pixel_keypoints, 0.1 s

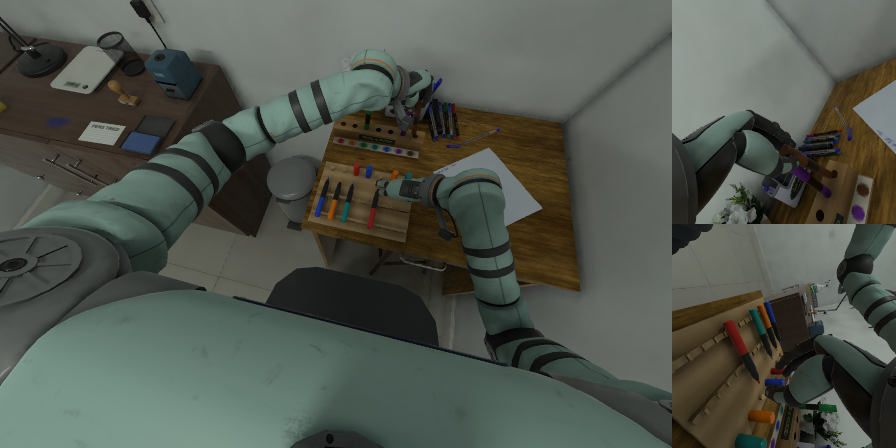R 136 -78 547, 2 -13 99, -97 -23 -1, 24, tips 13 21 104, 18 57 105, 3 58 105. L 191 -277 524, 33 12 94, -69 71 15, 10, tips 13 -28 105, 20 -51 106, 5 -51 105. Base. Camera 577, -3 -35 -94

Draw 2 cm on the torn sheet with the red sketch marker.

R561439521552463517538458515t500500500i500500500m500499500 L579265506576327503583317505t501495498i499503499m500502500 B500500500
